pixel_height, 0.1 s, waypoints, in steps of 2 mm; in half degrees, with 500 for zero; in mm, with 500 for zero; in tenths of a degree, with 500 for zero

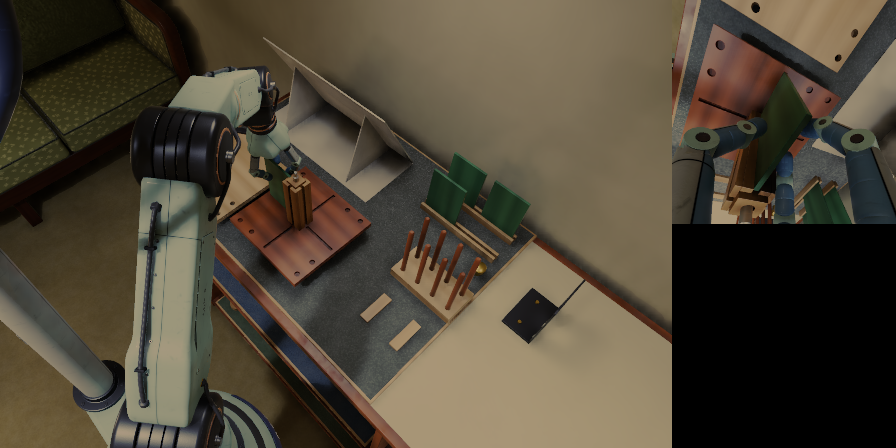R -129 859 727, 11 99 8, 73 -13 67, 35, tips 0 -26 146, 22 13 146, -22 13 147. Base. Camera 1876, 0 83 56, 100 0 0

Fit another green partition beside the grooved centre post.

R281156529500500501503t500498500i502501500m499500500 B499500500
